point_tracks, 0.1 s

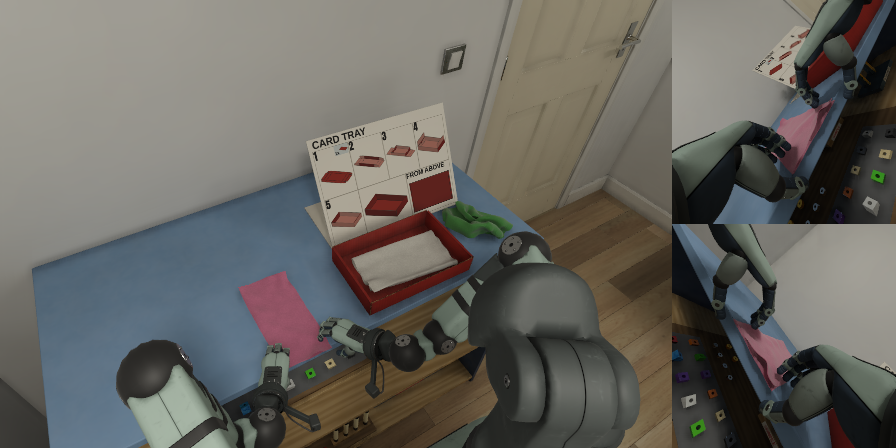R -10 271 1003, -40 44 80, -74 -67 0, 39, tips 12 14 104, 18 65 105, 4 65 106, -11 66 102. L -112 310 958, -1 29 96, 2 96 -29, 39, tips 12 -14 104, 18 -65 105, 3 -65 105, -11 -66 102. Base. Camera 911, 0 -71 -71
0: (353.5, 330.2, 0.906)
1: (340.1, 352.3, 1.003)
2: (320.8, 334.8, 1.003)
3: (0.012, 0.014, 0.104)
4: (0.018, 0.065, 0.105)
5: (0.004, 0.065, 0.106)
6: (-0.011, 0.066, 0.102)
10: (276.6, 368.1, 0.844)
11: (282.6, 381.6, 0.950)
12: (283.1, 352.9, 0.967)
13: (0.012, -0.014, 0.104)
14: (0.018, -0.065, 0.105)
15: (0.003, -0.065, 0.105)
16: (-0.011, -0.066, 0.102)
base: (0.000, 0.000, 0.000)

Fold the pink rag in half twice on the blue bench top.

0: (353.5, 330.2, 0.906)
1: (340.0, 352.4, 1.003)
2: (320.7, 334.7, 1.003)
3: (0.013, 0.014, 0.104)
6: (-0.011, 0.065, 0.102)
10: (277.1, 368.5, 0.844)
11: (283.0, 381.9, 0.950)
12: (283.5, 353.3, 0.967)
13: (0.013, -0.013, 0.104)
